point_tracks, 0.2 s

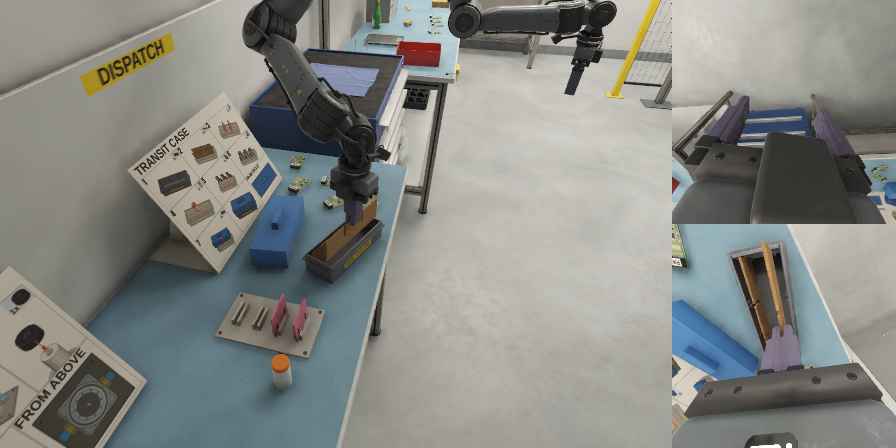R 39 -15 937, 0 77 64, 80 38 -47, 3. L 745 -437 1292, 1 77 64, -51 55 -66, 94. Base. Camera 708, -1 -77 -64
0: (353.4, 171.9, 0.861)
1: (348.1, 214.7, 0.943)
2: (356.2, 218.5, 0.932)
10: (586.2, 44.1, 1.216)
11: (569.3, 90.2, 1.255)
12: (573.7, 78.3, 1.330)
base: (0.000, 0.000, 0.000)

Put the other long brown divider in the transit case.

0: (353.3, 174.4, 0.865)
1: (348.5, 217.1, 0.946)
2: (355.7, 220.4, 0.936)
10: (586.1, 44.2, 1.216)
11: (569.2, 90.3, 1.255)
12: (573.7, 78.4, 1.330)
